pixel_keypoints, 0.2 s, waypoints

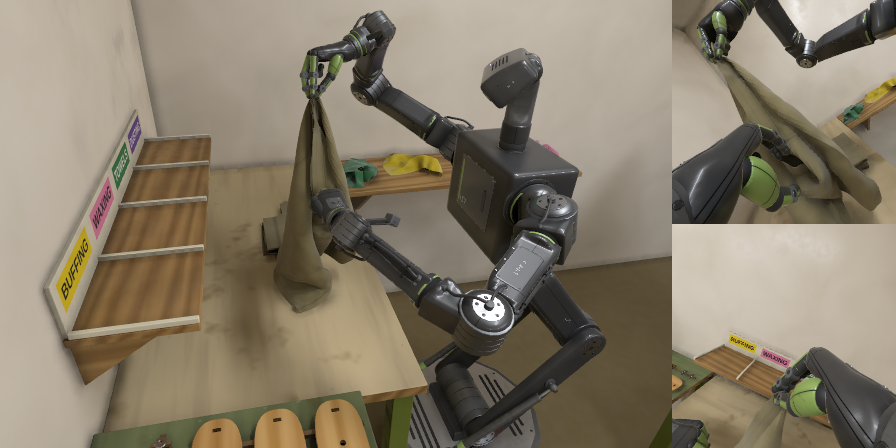R -51 -301 1077, -33 94 9, -88 -27 -38, 0, tips 14 39 126, 24 49 125, 7 52 128, -10 43 56, -22 42 51. L -15 -18 1145, -19 34 92, 22 93 -30, 43, tips 15 -18 125, 24 -76 126, 6 -76 125, -10 -40 66, -22 -39 60. Base. Camera 844, 1 -85 -52

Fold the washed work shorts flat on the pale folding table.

R494225499482305501472299498t506543476i493481490m496476485r500500500l500500500 L501460516495509514488469515t500500500i500500500m500500500r500500500l500499500
